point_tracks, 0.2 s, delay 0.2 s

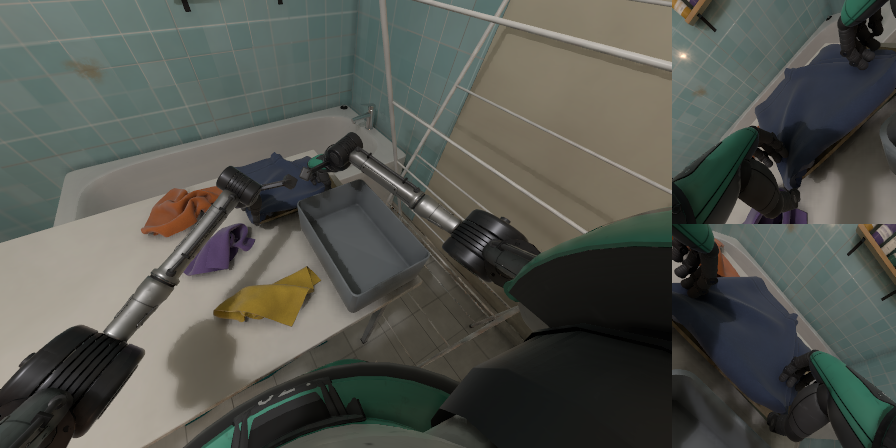R -46 -118 727, 4 55 83, -61 -64 46, 45, tips 15 16 124, 21 77 125, 4 76 126, -13 77 121, -27 78 109. L -228 -29 657, -10 63 77, 37 74 -56, 46, tips 14 -16 124, 21 -77 125, 4 -77 125, -13 -77 121, -28 -78 109. Base. Head -20 49. Camera 564, 2 -62 -79
0: (316.0, 154.5, 0.627)
1: (326.4, 191.2, 0.712)
2: (314.2, 179.4, 0.742)
3: (0.015, 0.016, 0.124)
4: (0.021, 0.077, 0.125)
5: (0.004, 0.076, 0.126)
6: (-0.013, 0.077, 0.121)
7: (-0.027, 0.078, 0.109)
10: (246.2, 179.6, 0.564)
11: (256.3, 221.2, 0.638)
12: (252.3, 204.5, 0.675)
13: (0.014, -0.016, 0.124)
14: (0.021, -0.077, 0.125)
15: (0.004, -0.077, 0.125)
16: (-0.013, -0.077, 0.121)
17: (-0.028, -0.078, 0.109)
base: (0.000, 0.000, 0.000)
head: (-0.352, 0.851)

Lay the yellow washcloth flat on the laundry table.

0: (315.6, 153.0, 0.624)
1: (326.1, 189.9, 0.709)
2: (314.0, 178.2, 0.738)
3: (0.015, 0.017, 0.124)
4: (0.021, 0.076, 0.125)
5: (0.004, 0.077, 0.126)
10: (245.5, 177.8, 0.561)
11: (255.7, 219.5, 0.635)
12: (251.8, 203.3, 0.671)
13: (0.015, -0.017, 0.124)
14: (0.021, -0.076, 0.125)
